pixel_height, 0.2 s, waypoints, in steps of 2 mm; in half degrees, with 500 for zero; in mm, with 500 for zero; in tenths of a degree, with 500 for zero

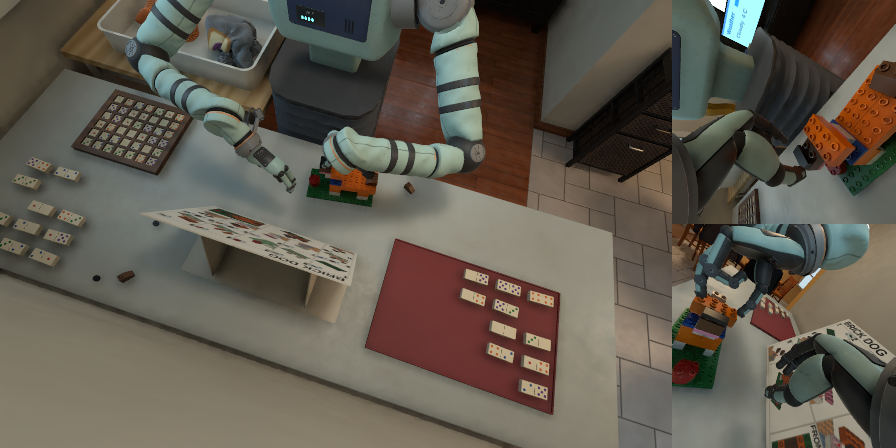R -81 724 414, 25 96 -10, 72 -26 -64, 26, tips 12 20 105, 17 59 106, 3 59 105. L 20 710 486, -32 95 4, -10 0 -99, 25, tips 13 -14 104, 12 -65 105, 5 -37 61. Base. Camera 1597, 6 92 39, 100 -6 0

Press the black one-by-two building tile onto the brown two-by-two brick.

R284181437500500500503t500498500i500502500m500502500 L332154450501491499499t499500500i500500500m500500501 B500500500
